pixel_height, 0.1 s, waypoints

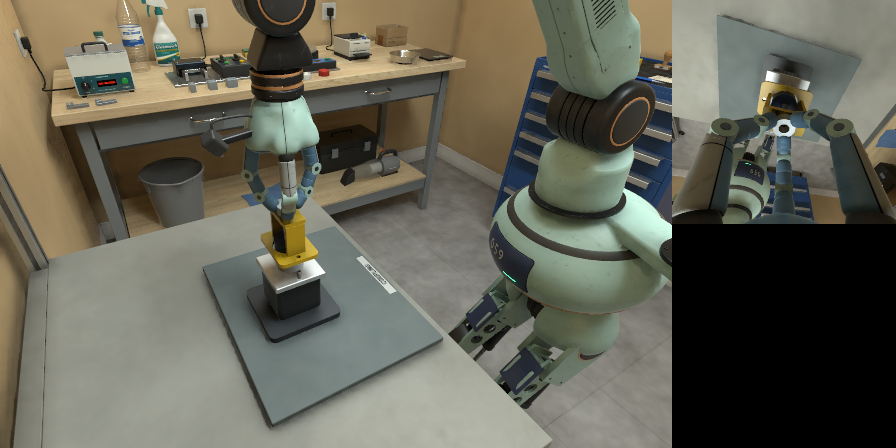R -64 287 467, 0 100 1, -24 -1 97, 19, tips 0 -17 145, 15 8 145, -16 9 145. Base. Camera 497, 1 56 83, 100 -2 0

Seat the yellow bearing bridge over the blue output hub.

R285209200500501500485t500521488i473485481m527484480 B500500500
